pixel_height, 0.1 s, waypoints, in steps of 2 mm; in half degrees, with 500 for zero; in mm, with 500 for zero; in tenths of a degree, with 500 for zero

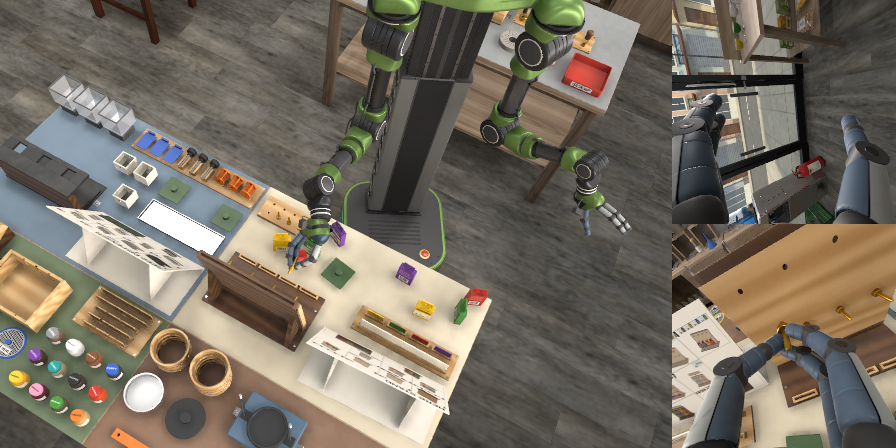R 3 1542 728, -49 49 -72, -71 26 66, 0, tips 0 -6 144, 12 10 147, -12 2 144. L 975 1542 880, 55 50 -67, -31 87 38, 126, tips 0 75 145, 12 -74 147, -12 -74 147. Base. Camera 2602, 7 87 49, 100 -8 0

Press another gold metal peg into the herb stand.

R300272538490498511500t500510495i500488495m500496498 L604229530501501500500 B500500500
